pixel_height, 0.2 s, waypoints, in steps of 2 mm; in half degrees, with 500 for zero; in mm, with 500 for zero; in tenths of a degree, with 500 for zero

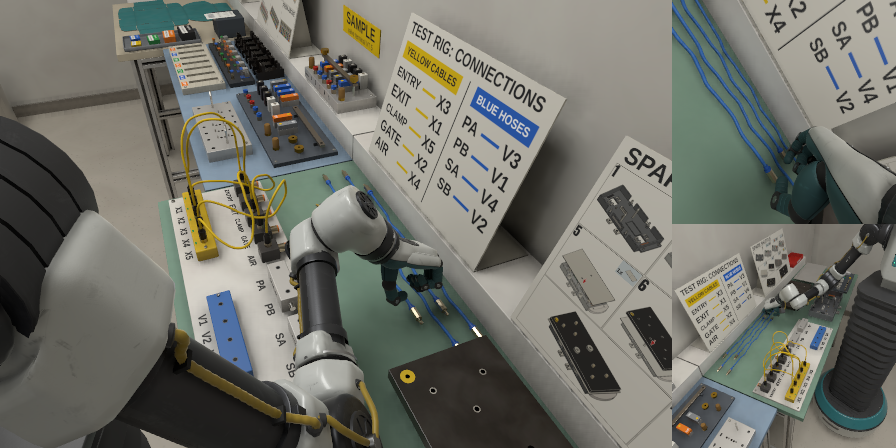R 126 590 518, 17 96 -23, 83 -1 56, 9, tips 17 30 106, 18 64 108, 7 43 74, -10 40 66, -21 39 59. Base. Camera 1480, 0 64 77, 100 0 0

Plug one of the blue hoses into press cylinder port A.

R415299444500506492501t500500500i500500499m500500500r500500500l501500500 B500500500
